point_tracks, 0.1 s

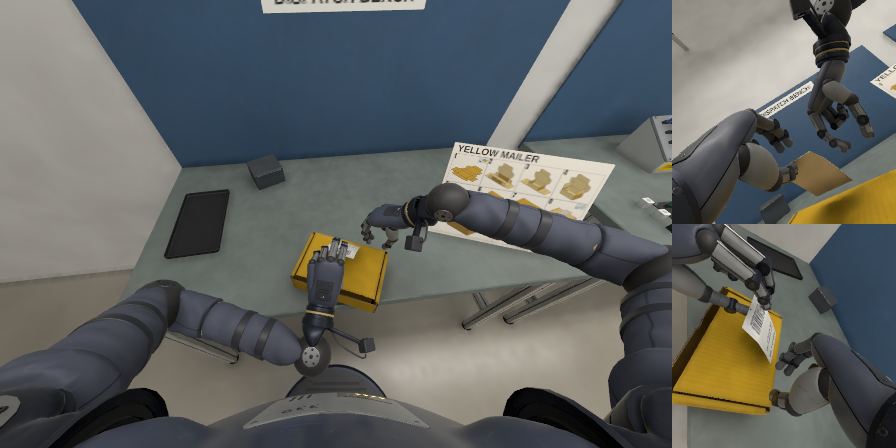R 111 47 596, 0 62 78, -84 -43 34, 27, tips 15 26 125, 24 68 126, 6 68 126, -10 40 66, -21 39 60. L 8 67 543, 15 -47 87, -9 87 49, 23, tips 15 -28 124, 24 -66 125, 7 -65 125, -10 -40 66, -21 -39 60. Base. Head 0 52. Camera 647, 0 -62 -78
0: (384.3, 210.6, 0.502)
1: (384.7, 244.7, 0.588)
2: (368.8, 236.7, 0.604)
3: (0.015, 0.026, 0.125)
4: (0.024, 0.068, 0.126)
5: (0.006, 0.068, 0.126)
6: (-0.010, 0.040, 0.066)
7: (-0.021, 0.039, 0.060)
10: (329.8, 286.3, 0.438)
11: (337.4, 257.6, 0.553)
12: (339.0, 243.5, 0.532)
13: (0.015, -0.028, 0.124)
14: (0.024, -0.066, 0.125)
15: (0.007, -0.065, 0.125)
16: (-0.010, -0.040, 0.066)
17: (-0.021, -0.039, 0.060)
base: (0.000, 0.000, 0.000)
head: (-0.001, 0.899)

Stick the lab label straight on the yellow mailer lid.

0: (384.2, 210.6, 0.502)
1: (384.6, 244.7, 0.588)
2: (368.6, 236.6, 0.604)
3: (0.015, 0.025, 0.125)
7: (-0.022, 0.039, 0.060)
10: (329.6, 285.6, 0.439)
11: (337.2, 257.1, 0.553)
12: (338.9, 242.8, 0.532)
14: (0.024, -0.066, 0.126)
15: (0.007, -0.066, 0.125)
16: (-0.010, -0.040, 0.065)
17: (-0.021, -0.039, 0.059)
